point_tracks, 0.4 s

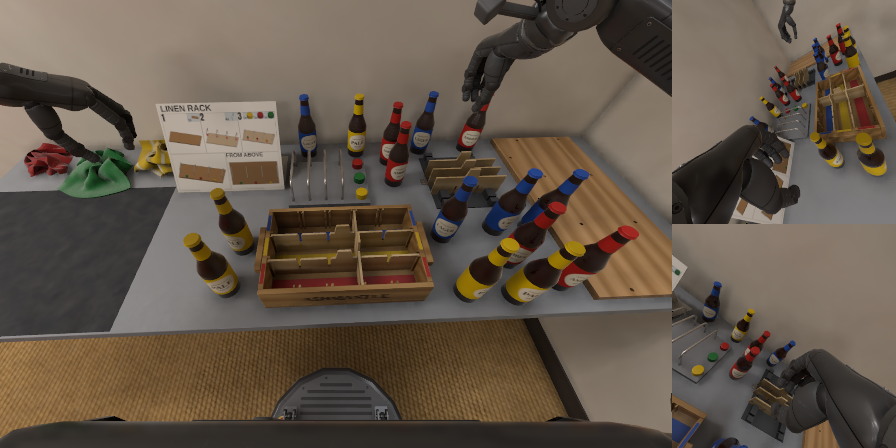R 263 -237 500, 0 56 83, -5 -82 56, 22, tips 15 28 124, 21 65 126, 4 65 126, -12 66 122, -28 68 109. L -380 -128 439, 7 57 82, -82 50 -27, 40, tips 15 -19 125, 21 -74 125, 4 -74 126, -13 -75 122, -28 -76 110. Base. Head 0 52. Camera 1415, 0 -61 -79
0: (507.1, 23.5, 0.401)
1: (476.7, 104.9, 0.488)
2: (469.2, 92.6, 0.512)
3: (0.015, 0.028, 0.124)
4: (0.021, 0.065, 0.126)
5: (0.004, 0.065, 0.126)
6: (-0.012, 0.066, 0.122)
7: (-0.028, 0.068, 0.109)
10: (35.6, 72.2, 0.341)
11: (88.4, 154.4, 0.431)
12: (126.4, 139.4, 0.447)
13: (0.015, -0.019, 0.125)
14: (0.021, -0.074, 0.125)
15: (0.004, -0.074, 0.126)
16: (-0.013, -0.075, 0.122)
17: (-0.028, -0.076, 0.110)
base: (0.000, 0.000, 0.000)
head: (0.001, 0.900)

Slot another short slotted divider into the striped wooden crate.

0: (507.3, 22.7, 0.397)
1: (476.8, 104.9, 0.485)
2: (469.2, 92.3, 0.508)
5: (0.004, 0.066, 0.126)
10: (32.2, 73.8, 0.338)
11: (86.4, 156.0, 0.429)
12: (124.6, 140.7, 0.445)
13: (0.015, -0.020, 0.125)
base: (0.020, -0.043, 0.000)
head: (-0.002, 0.900)
